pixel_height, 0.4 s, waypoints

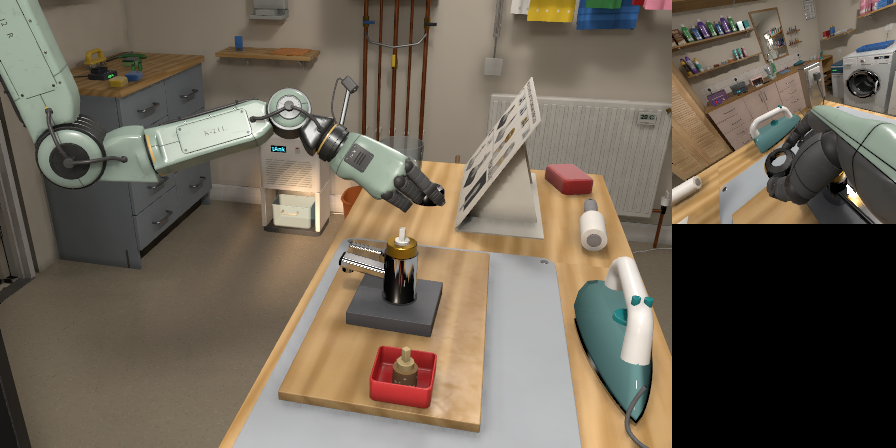R 151 403 998, 71 62 35, 44 0 -90, 31, tips 20 21 149, 19 89 150, 8 54 76, -14 52 68. Base. Camera 607, 0 42 91, 100 0 0

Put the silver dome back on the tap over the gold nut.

R403208204500500500484t501522496i503480495m500499501r500500500 B500500500
